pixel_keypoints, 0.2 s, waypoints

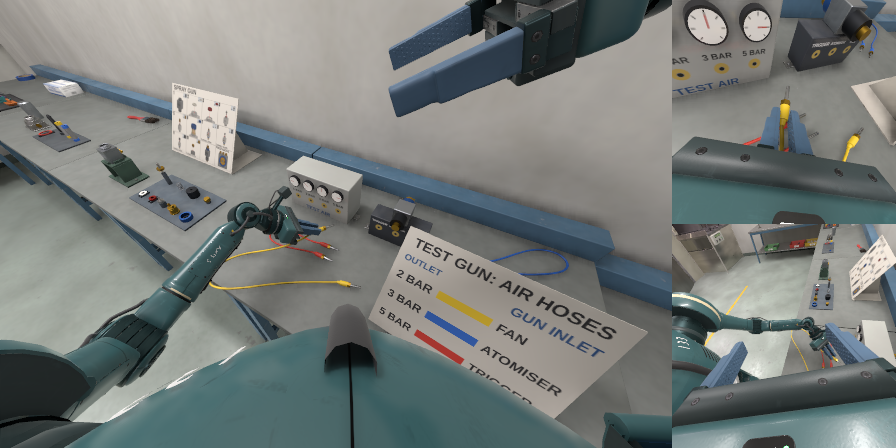R 61 -135 197, -88 20 43, 15 -74 65, 110. L -62 15 665, 75 16 64, 43 62 -65, 13. Base. Head 3 47. Camera 572, 0 -68 -73

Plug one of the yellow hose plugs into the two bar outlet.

R753140500572312501565244500 L437491517473499536470494521 B500500500 E500500
